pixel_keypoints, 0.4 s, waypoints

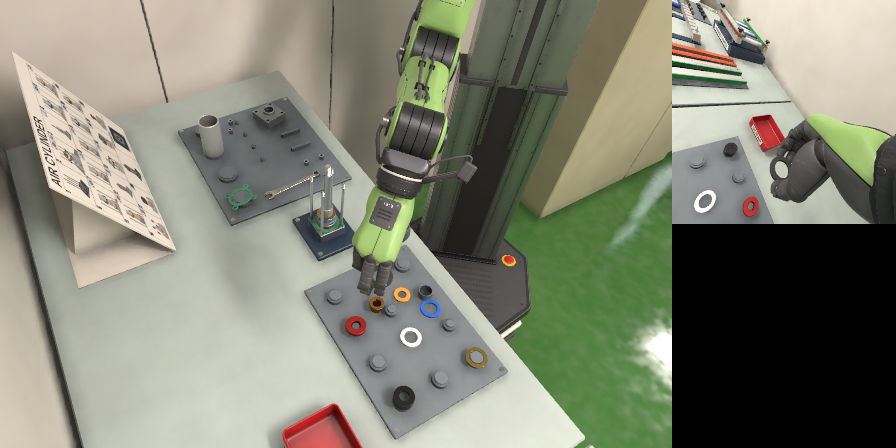R 68 76 806, -4 63 77, -44 69 -58, 34, tips 14 22 124, 24 71 126, 6 71 125, -10 41 62. Base. Camera 881, 3 -64 -77

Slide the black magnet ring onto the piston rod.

R534437563534503549520526563t502504499i500498499m500498499r500500500 B500500500
